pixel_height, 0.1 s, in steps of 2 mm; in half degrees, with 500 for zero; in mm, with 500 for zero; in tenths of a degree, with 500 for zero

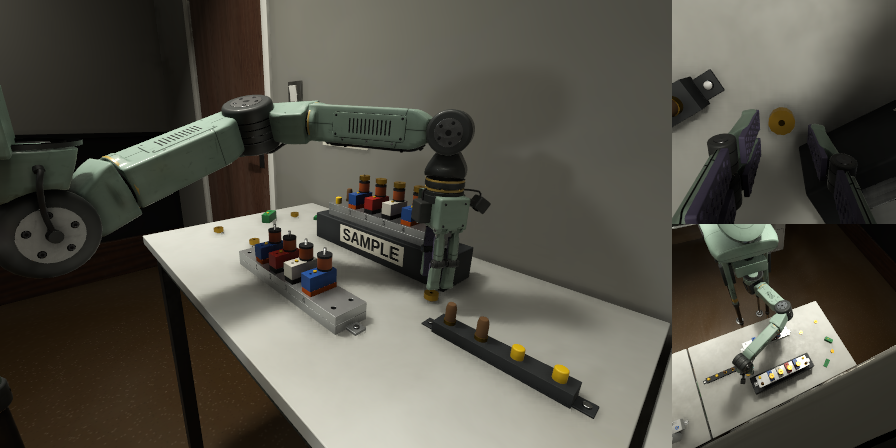R 180 270 544, -1 100 0, -19 0 98, 40. Base. Camera 1175, 0 32 95, 100 -1 0

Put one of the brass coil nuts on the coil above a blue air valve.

R432277447500501499500 B500500500
